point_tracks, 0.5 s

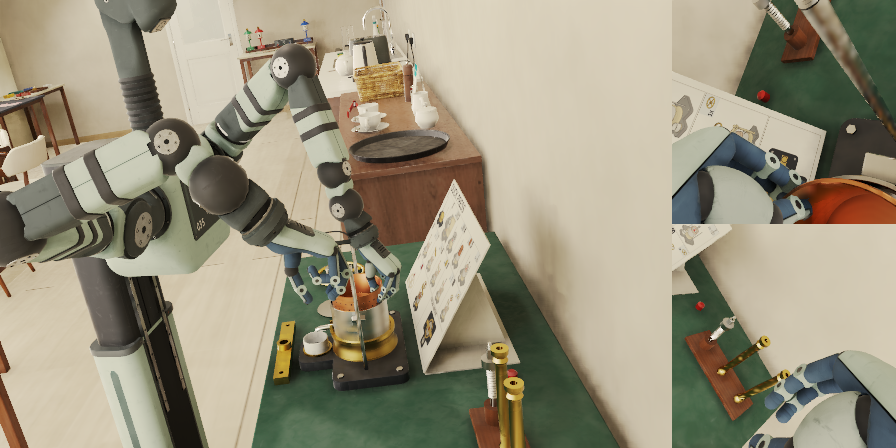R -22 91 864, 15 92 35, 97 -21 15, 19, tips 13 23 104, 20 55 105, 5 55 105, -8 34 55. L 91 149 1340, -3 90 44, -86 -25 44, 0, tips 13 -33 104, 20 -41 105, 5 -42 105, -9 -36 47. Base. Camera 759, -15 -93 -34
0: (303.1, 207.5, 0.822)
1: (304.0, 295.2, 0.862)
2: (332.5, 288.5, 0.867)
3: (0.013, 0.023, 0.104)
4: (0.020, 0.055, 0.105)
5: (0.005, 0.055, 0.105)
6: (-0.008, 0.034, 0.055)
10: (383.3, 243.7, 1.287)
11: (375.1, 293.8, 1.344)
12: (383.7, 296.7, 1.335)
13: (0.013, -0.033, 0.104)
14: (0.020, -0.041, 0.105)
15: (0.005, -0.042, 0.105)
16: (-0.009, -0.036, 0.047)
base: (0.000, 0.000, 0.000)

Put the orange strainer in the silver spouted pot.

0: (303.0, 207.1, 0.822)
1: (303.8, 294.9, 0.861)
2: (332.5, 288.1, 0.867)
10: (383.6, 243.2, 1.287)
11: (375.0, 293.1, 1.345)
12: (383.7, 296.1, 1.336)
13: (0.021, -0.072, 0.076)
14: (0.013, -0.020, 0.093)
15: (0.003, -0.023, 0.091)
16: (-0.009, -0.035, 0.048)
